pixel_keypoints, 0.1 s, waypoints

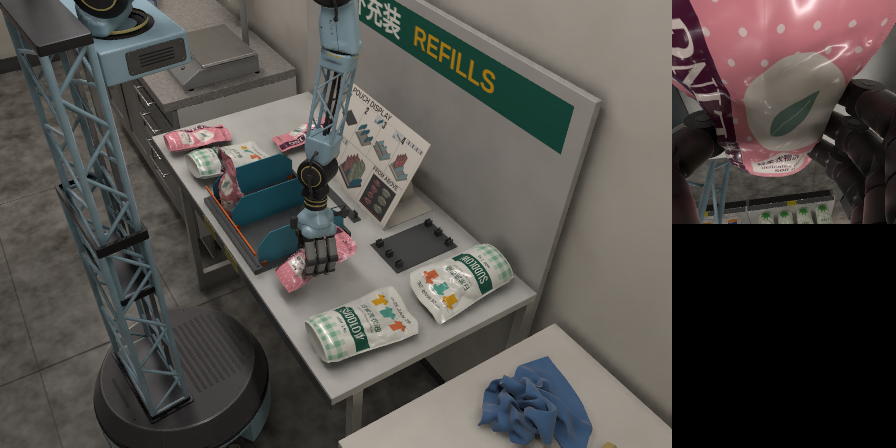R -67 102 1722, -8 85 52, 43 50 -75, 61, tips 0 -50 176, 30 37 179, 0 34 179, -30 31 179. Camera 1301, 0 -75 -66

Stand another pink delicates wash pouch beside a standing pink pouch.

R464496483469536488479556495t500507499i500497499m500494499r500496499
